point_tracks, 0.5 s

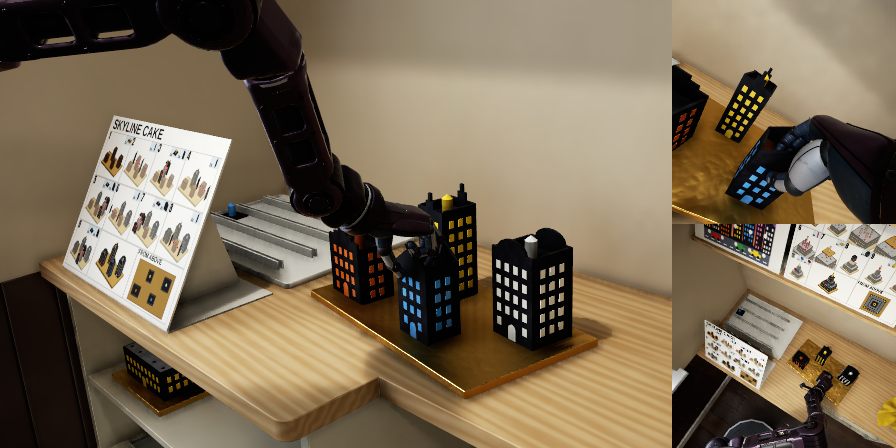R 101 54 1009, 25 83 50, 88 -41 24, 24, tips 13 21 104, 20 58 105, 6 57 105, -8 34 55, -18 33 50. Base. Camera 486, -8 -95 -31
0: (392.0, 186.0, 0.949)
1: (397.5, 271.0, 1.003)
2: (426.0, 256.7, 1.014)
3: (0.013, 0.021, 0.104)
4: (0.020, 0.058, 0.105)
5: (0.006, 0.057, 0.105)
6: (-0.008, 0.034, 0.055)
7: (-0.018, 0.033, 0.050)
base: (0.000, 0.000, 0.000)

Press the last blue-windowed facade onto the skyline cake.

0: (397.5, 180.3, 0.964)
1: (395.1, 271.8, 0.998)
2: (422.3, 260.9, 1.016)
6: (-0.008, 0.034, 0.054)
7: (-0.017, 0.033, 0.050)
